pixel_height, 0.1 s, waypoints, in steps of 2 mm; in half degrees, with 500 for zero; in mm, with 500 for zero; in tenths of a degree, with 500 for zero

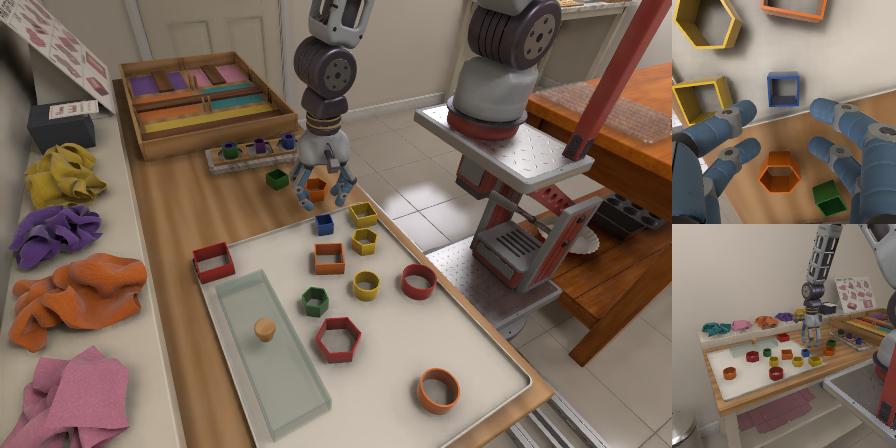R -11 442 576, 0 100 0, -97 0 -26, 43, tips 18 -30 147, 18 29 147, -18 29 146, -18 -29 146. Base. Camera 1359, 3 67 75, 100 -4 0

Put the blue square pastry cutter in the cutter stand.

R322197457499500499499t500500500i500500500m500500500r500500500 B500500500
